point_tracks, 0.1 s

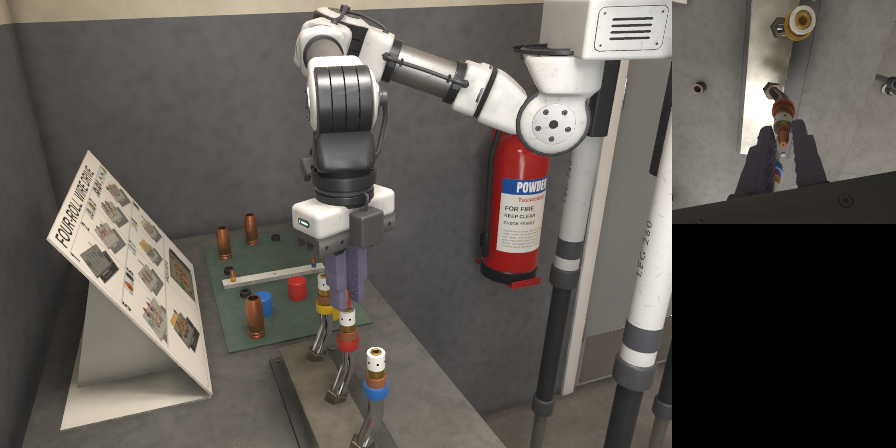R 13 82 626, 3 92 39, 76 -27 59, 16. Base. Camera 494, -3 -92 -38
0: (343.5, 196.1, 0.579)
1: (334.3, 298.8, 0.615)
2: (357.6, 287.9, 0.636)
base: (0.000, 0.000, 0.000)

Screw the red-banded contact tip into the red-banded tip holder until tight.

0: (343.8, 196.0, 0.579)
1: (340.5, 300.9, 0.610)
2: (351.6, 286.0, 0.641)
